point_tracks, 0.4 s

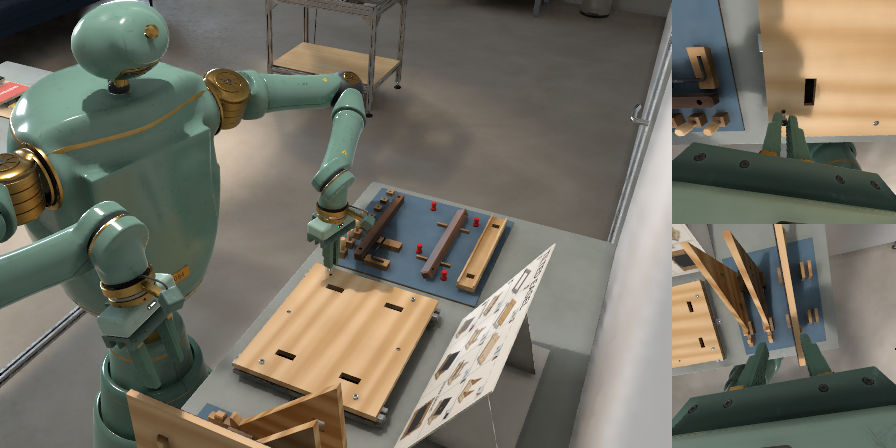R -241 198 980, 21 87 45, -40 49 -77, 45. L -11 82 1580, -2 83 56, -64 42 -64, 9. Base. Camera 1037, 2 -82 -56
0: (133.4, 294.2, 0.926)
1: (175.7, 350.4, 1.005)
2: (148.3, 380.6, 0.955)
10: (331.1, 215.2, 1.512)
11: (326.0, 262.5, 1.571)
12: (334.2, 256.6, 1.589)
base: (0.000, 0.000, 0.000)

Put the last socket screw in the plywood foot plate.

10: (330.8, 216.6, 1.515)
11: (326.0, 263.6, 1.574)
12: (333.5, 258.2, 1.591)
